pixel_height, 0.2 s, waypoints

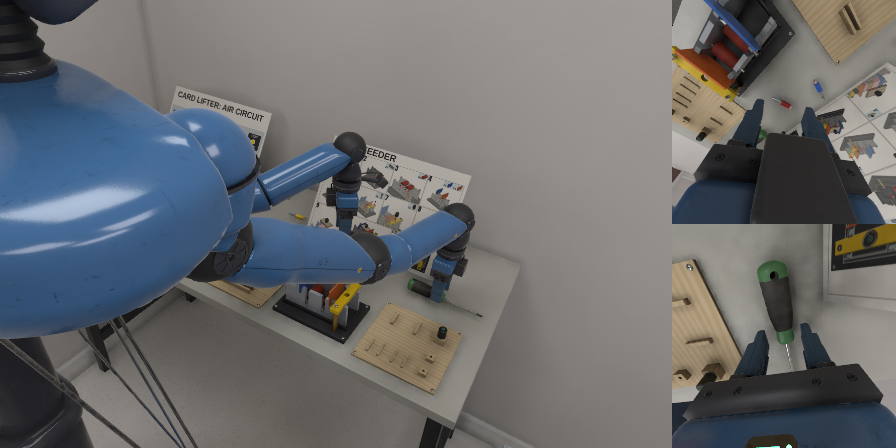R 313 822 909, 0 100 0, 51 1 86, 46. L 55 688 971, 0 100 0, -8 0 100, 56. Base. Camera 855, 3 57 82, 100 -5 0

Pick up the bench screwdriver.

R438293021 L342229167 B500500500
